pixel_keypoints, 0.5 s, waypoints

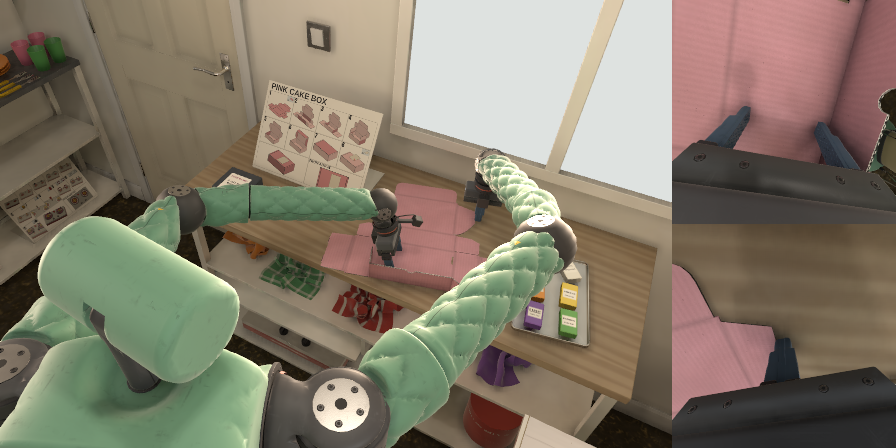R 443 -23 1604, 2 71 71, 97 16 -20, 0. L 169 102 1478, 26 73 64, -26 69 -68, 90. Base. Camera 1136, -1 -71 -71

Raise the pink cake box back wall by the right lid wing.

R643431487632475488639476488 L550512506554580504562534507 B500500500
